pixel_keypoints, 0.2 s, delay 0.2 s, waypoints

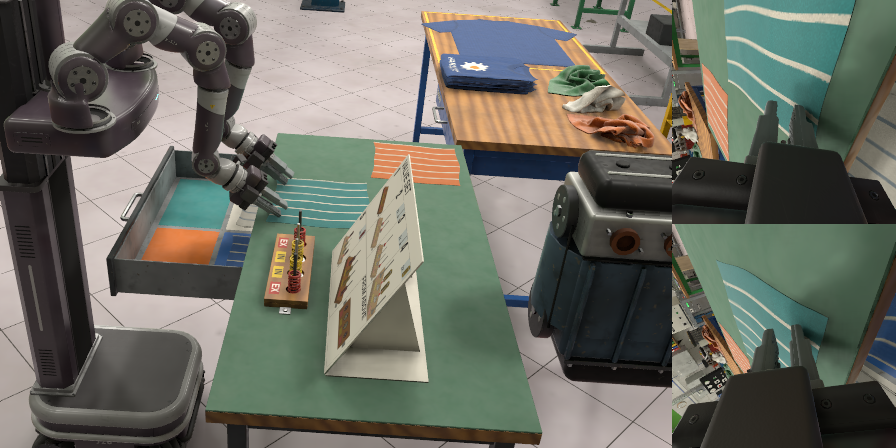R -142 -41 1809, 75 50 43, -64 70 31, 17. L -135 -129 1960, 76 60 25, -65 62 44, 16. Base. Camera 1732, 6 -86 -51

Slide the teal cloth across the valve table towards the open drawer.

R410425493450462496438477497 L420375495445428499457415498 B501499500
